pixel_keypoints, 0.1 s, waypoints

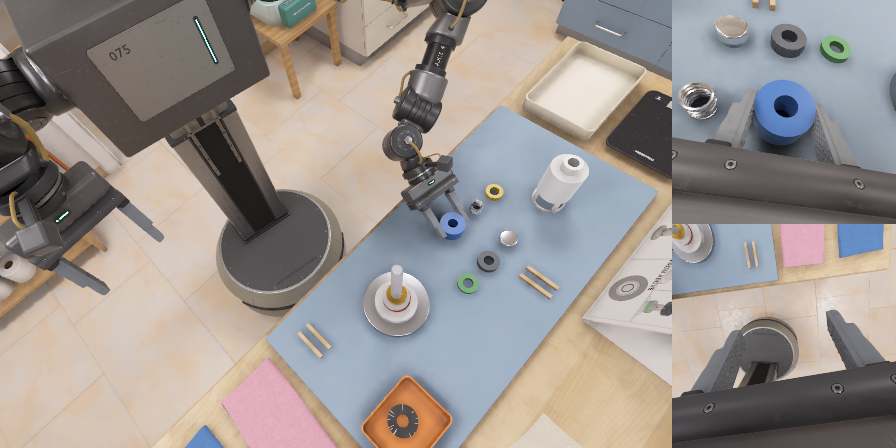R -269 44 511, 32 57 75, -64 72 -28, 80. L 253 1 873, 55 83 12, -81 56 -17, 52. Base. Camera 840, -12 -45 -88

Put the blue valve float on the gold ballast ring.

R211464501323506502259597500 L586423483603506484626481483 B500500500
